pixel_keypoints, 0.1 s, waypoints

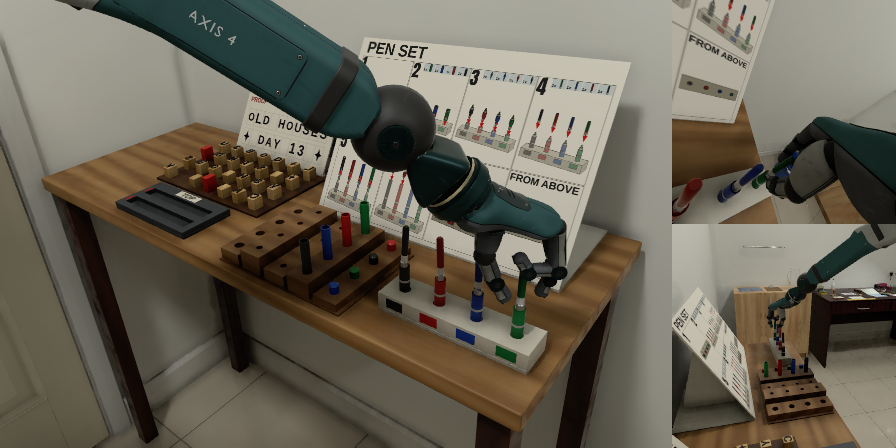R 198 69 604, 18 86 48, 98 -15 -9, 13, tips 15 28 124, 16 67 126, 7 44 74. Camera 1257, -7 -87 -48

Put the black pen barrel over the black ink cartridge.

R683427488670583489701576490t500500500i500501499m500499499
